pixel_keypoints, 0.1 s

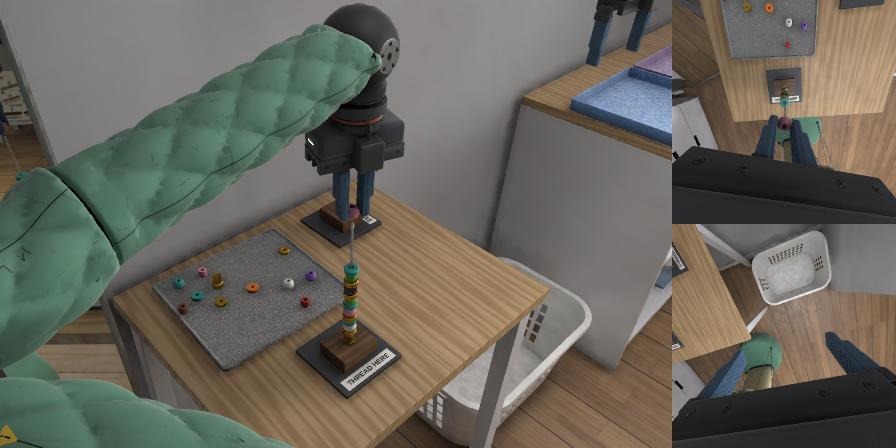R 478 -298 990, -1 80 60, 80 -35 49, 110. L 21 -22 740, -1 80 59, 91 -24 35, 19. Base. Camera 712, 1 -80 -60

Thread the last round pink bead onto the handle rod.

R797137500 L519353503528474502504484504 B500500500
